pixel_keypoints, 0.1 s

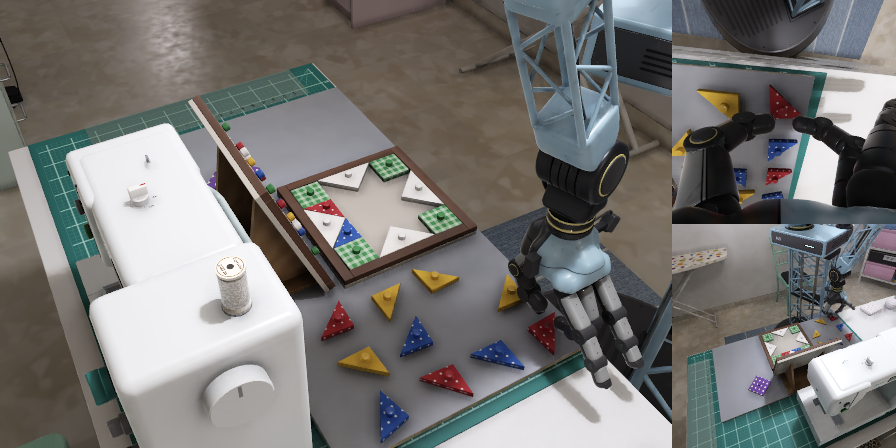R 313 137 1016, 6 77 64, 51 53 -68, 20, tips 0 -23 158, 30 125 157, 0 21 160, -30 125 156. Camera 863, -2 -72 -69

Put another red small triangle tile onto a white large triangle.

R725554503702629504724658501t500500499i500500500m500500500r500500500
